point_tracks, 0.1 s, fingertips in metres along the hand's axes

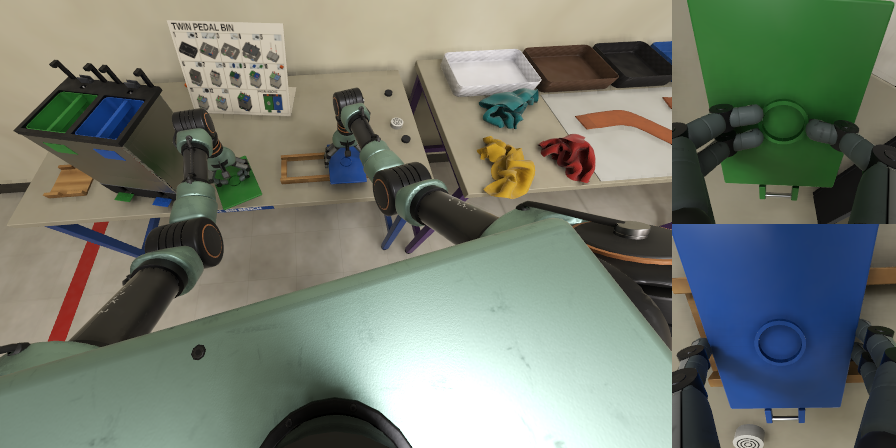R 34 -234 830, 0 41 91, -100 9 -4, 126, tips 0 -76 145, 12 69 146, -12 68 146. L -345 -148 761, 0 39 92, -89 42 -18, 35, tips 0 27 130, 12 -25 131, -12 -25 131. Base. Camera 694, 0 -41 -91
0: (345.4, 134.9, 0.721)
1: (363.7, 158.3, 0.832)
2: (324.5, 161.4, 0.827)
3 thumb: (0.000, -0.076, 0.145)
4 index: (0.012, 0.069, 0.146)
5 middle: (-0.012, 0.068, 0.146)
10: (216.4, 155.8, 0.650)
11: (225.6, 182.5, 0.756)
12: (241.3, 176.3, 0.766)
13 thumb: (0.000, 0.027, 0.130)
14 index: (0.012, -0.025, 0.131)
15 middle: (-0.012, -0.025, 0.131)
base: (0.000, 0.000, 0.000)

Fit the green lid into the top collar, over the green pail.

0: (345.7, 133.2, 0.714)
1: (362.1, 157.2, 0.827)
2: (326.3, 159.9, 0.821)
3 thumb: (0.000, -0.054, 0.151)
4 index: (0.012, 0.052, 0.149)
5 middle: (-0.012, 0.053, 0.149)
10: (216.4, 155.7, 0.650)
11: (227.7, 181.6, 0.757)
12: (239.2, 177.1, 0.764)
13 thumb: (0.000, 0.018, 0.126)
14 index: (0.012, -0.018, 0.129)
15 middle: (-0.012, -0.017, 0.128)
